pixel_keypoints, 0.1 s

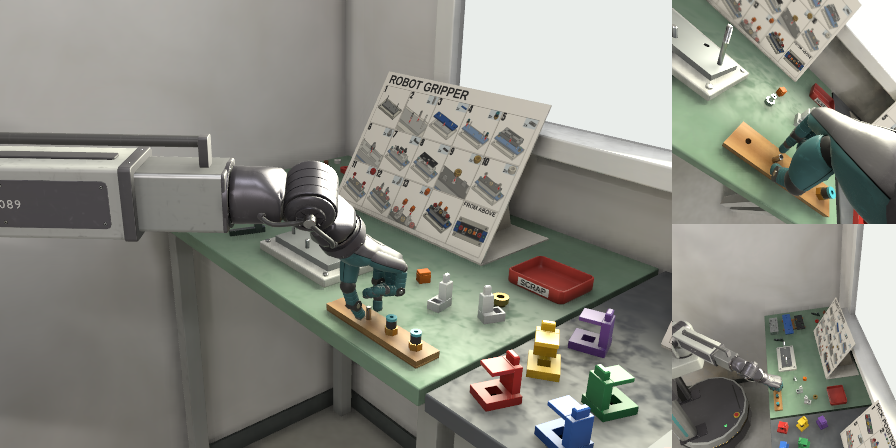R 48 121 1018, 0 93 37, 79 -23 57, 5, tips 15 31 122, 15 65 123, 6 37 86, -8 32 78, -19 33 70. Base. Camera 529, 0 -93 -38

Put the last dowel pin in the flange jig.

R533509500526626501537619499t500503500i500497499m500500500r500500499l500500500
